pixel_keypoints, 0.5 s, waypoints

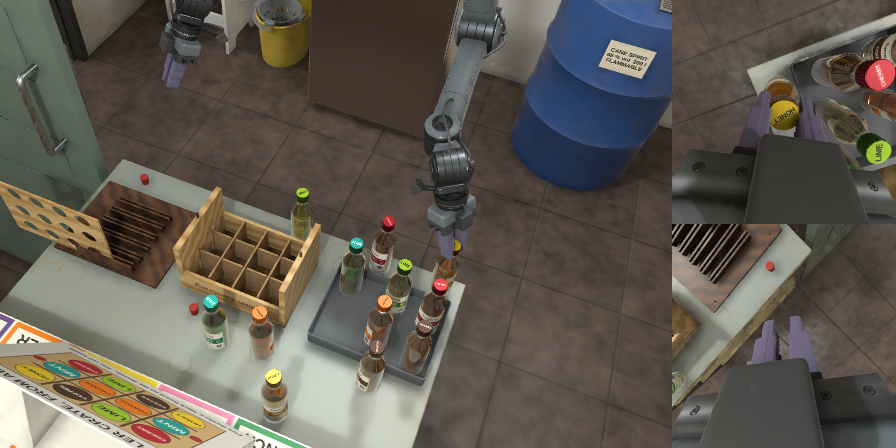R -391 -344 1489, -40 70 59, -52 -70 49, 15. L 254 52 1352, 15 78 60, -79 46 -40, 29. Base. Camera 2134, 6 -60 -80

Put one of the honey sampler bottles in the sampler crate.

R348217500 L620401418611484422627475417 B500500500
